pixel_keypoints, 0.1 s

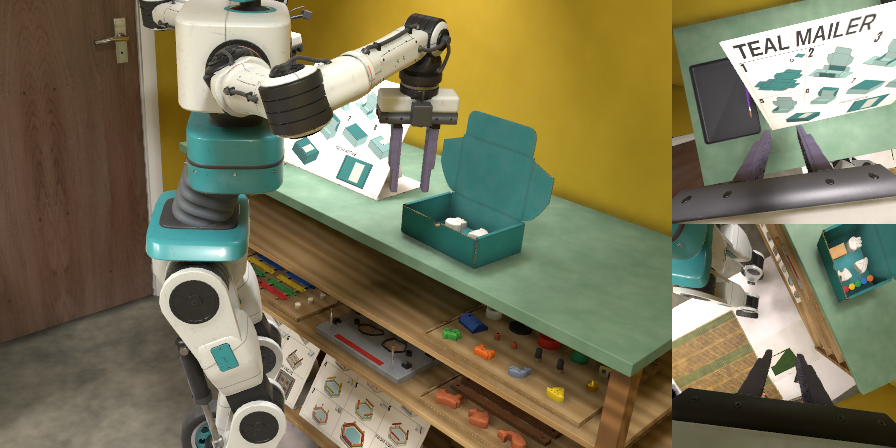R 127 -71 1333, -5 88 48, 99 0 11, 43. L -130 -367 2123, 11 87 49, 61 33 -72, 47. Base. Camera 722, 4 -92 -40

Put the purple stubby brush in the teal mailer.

R578340500554437500589437500 L433242517449306520437299519 B500500500
